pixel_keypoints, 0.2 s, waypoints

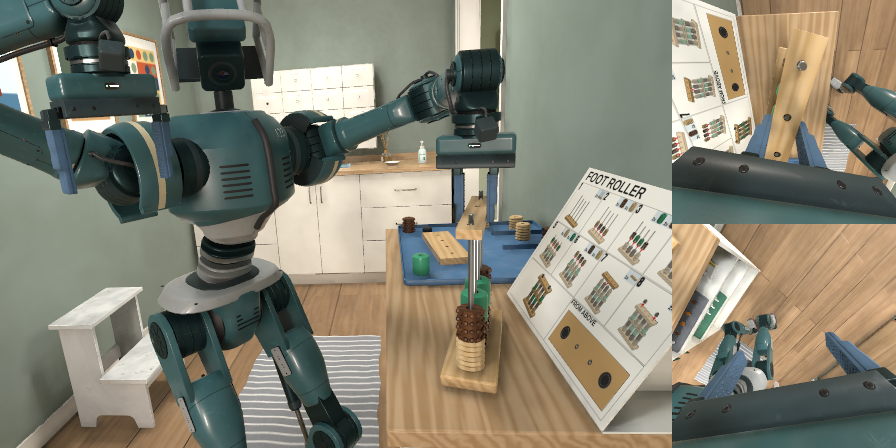R -271 -61 566, 7 97 25, -67 23 -71, 110. L 216 -16 696, 7 97 25, -93 -3 37, 33. Base. Camera 408, -7 -97 -25

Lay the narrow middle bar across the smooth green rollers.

L638377503631493495644493513 B500500500
